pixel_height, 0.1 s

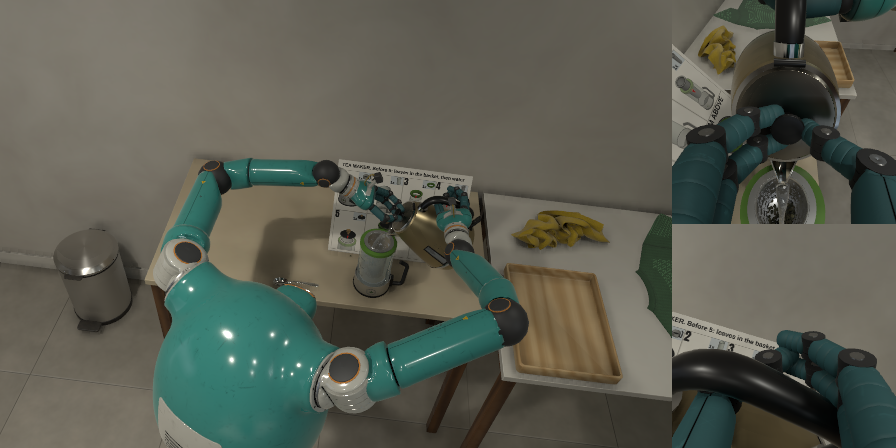R 391 1093 1180, 4 6 100, 94 -33 -2, 0, tips 0 3 141, 12 3 144, -12 5 144. L 254 1152 1154, 87 49 -7, -9 2 -100, 7, tips 0 19 145, 12 -8 146, -12 -2 146. Base. Camera 1469, 5 72 69, 100 -7 0

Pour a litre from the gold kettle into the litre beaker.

R449190387498500503500t500519487i500484491m500485492 L396213315500500501493t500491497i500507498m500504498 B500500500
